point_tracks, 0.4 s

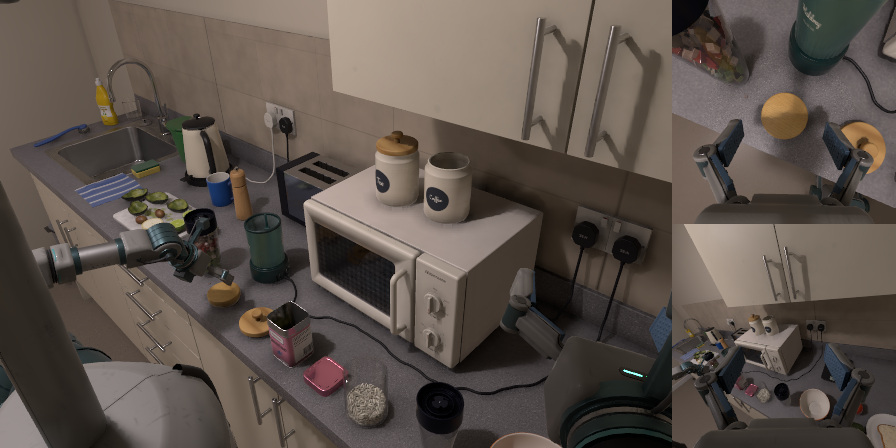R 202 60 414, 27 -47 84, 95 27 -16, 96. L -306 131 1307, 29 42 86, 90 18 -39, 96. Base. Camera 1786, -6 -84 -53
0: (618.9, 416.5, 0.313)
1: (516.9, 277.8, 0.423)
2: (667.5, 320.1, 0.405)
10: (186.9, 258.0, 1.204)
11: (231.6, 280.6, 1.284)
12: (194.0, 270.4, 1.330)
base: (0.000, 0.000, 0.000)

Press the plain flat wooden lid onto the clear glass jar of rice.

0: (618.9, 415.4, 0.314)
1: (517.0, 277.3, 0.424)
2: (667.3, 319.5, 0.406)
10: (196.4, 267.9, 1.241)
11: (239.4, 289.2, 1.321)
12: (202.4, 279.1, 1.367)
